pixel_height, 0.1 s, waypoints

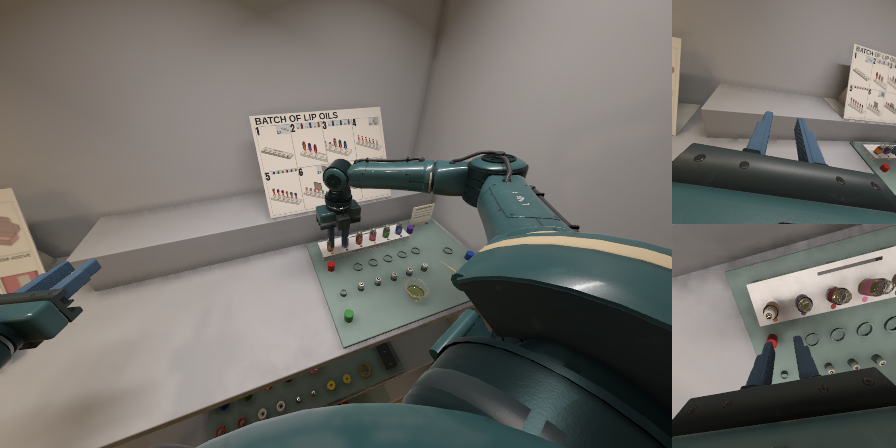R 6 438 484, 0 100 1, 94 0 34, 27. L -435 290 251, -12 14 98, 99 0 13, 32. Base. Head -37 38. Camera 535, 0 61 79, 100 0 0

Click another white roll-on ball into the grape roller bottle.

R350258082500500500500 L075268245500499499500 B500500500 E501500
